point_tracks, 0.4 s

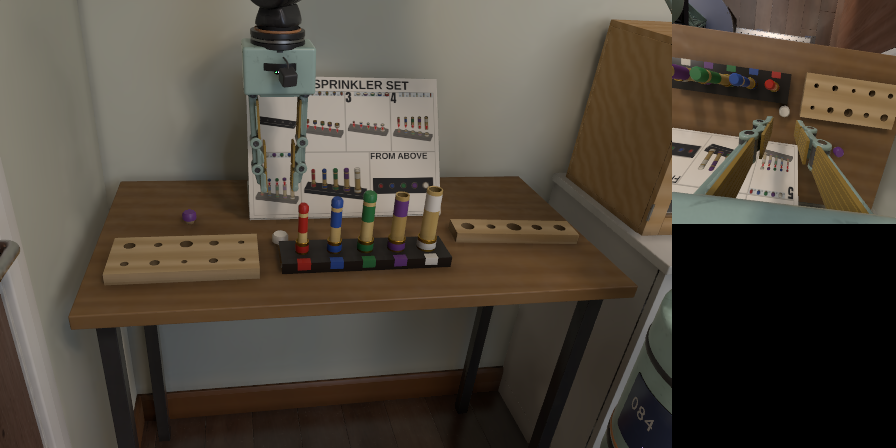R -106 -88 1029, -4 88 48, -98 5 -17, 43. Base. Camera 1368, 6 -87 -48
0: (277.5, 112.6, 0.972)
1: (295.1, 175.0, 1.035)
2: (260.8, 176.0, 1.024)
base: (0.000, 0.000, 0.000)

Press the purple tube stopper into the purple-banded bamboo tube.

0: (229.7, 125.4, 1.011)
1: (248.1, 184.9, 1.075)
2: (214.6, 185.4, 1.063)
